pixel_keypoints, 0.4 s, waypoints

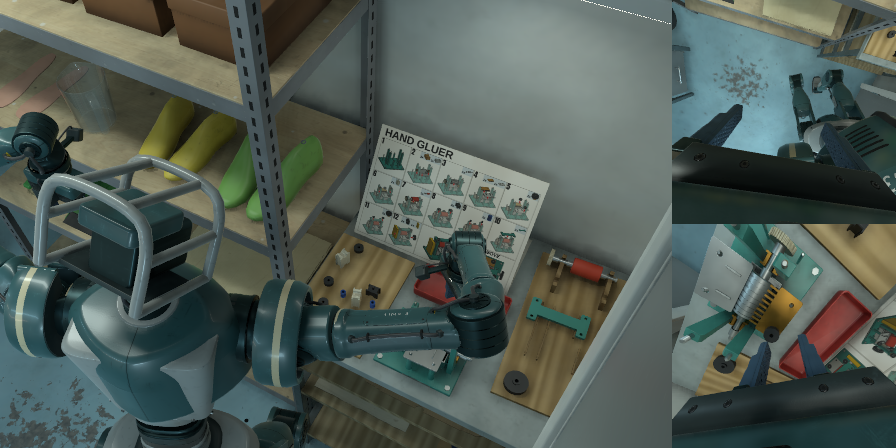R 263 173 1501, 2 62 79, -33 -74 59, 39. L -493 -17 1287, 2 62 78, 88 35 -31, 110. Base. Camera 1421, -2 -62 -79

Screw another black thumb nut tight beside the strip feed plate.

R574503554579561553560539547 L219421500 B500500500
